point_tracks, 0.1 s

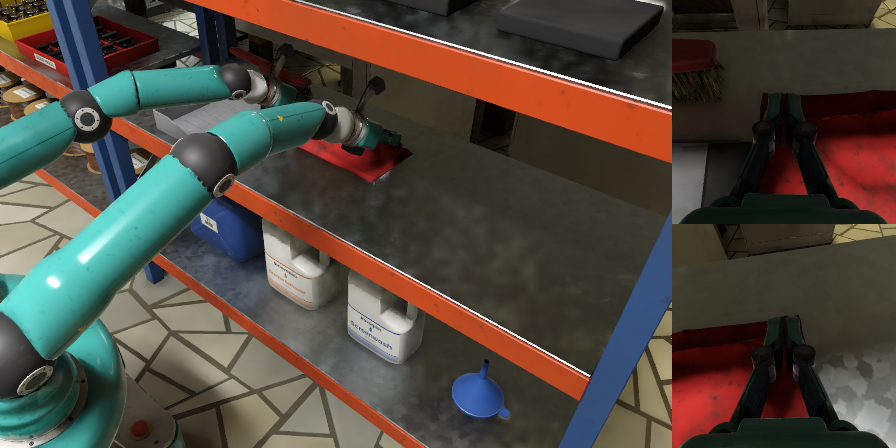R 118 -180 1178, 65 3 76, 66 48 -58, 1. L -61 -282 1305, 62 1 78, 70 45 -56, 2. Camera 1278, 0 -77 -63
0: (355.7, 128.3, 1.087)
1: (387.9, 135.1, 1.184)
2: (395.2, 139.0, 1.171)
10: (272.2, 91.6, 1.211)
11: (312.0, 103.1, 1.299)
12: (305.6, 99.9, 1.311)

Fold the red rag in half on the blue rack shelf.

0: (355.6, 128.6, 1.088)
1: (381.2, 131.6, 1.197)
2: (402.2, 143.1, 1.161)
10: (271.7, 91.6, 1.212)
11: (317.5, 106.2, 1.288)
12: (299.7, 97.2, 1.323)
